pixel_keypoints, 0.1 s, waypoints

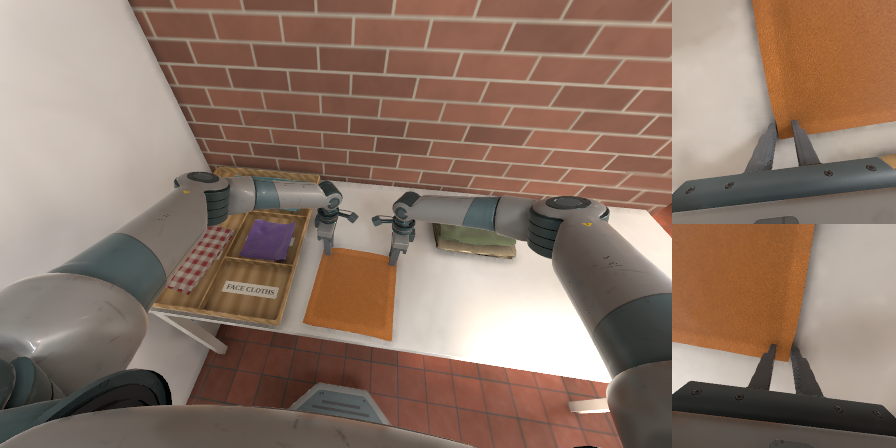R 207 127 891, -1 69 73, 20 -71 67, 29. L -26 92 921, -1 68 73, -20 71 -67, 29. Base. Head 8 50. Camera 1579, 0 -64 -77

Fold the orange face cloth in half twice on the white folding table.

R561521504555557509555545500 L492505505491541510494530501 B501500500 E497500
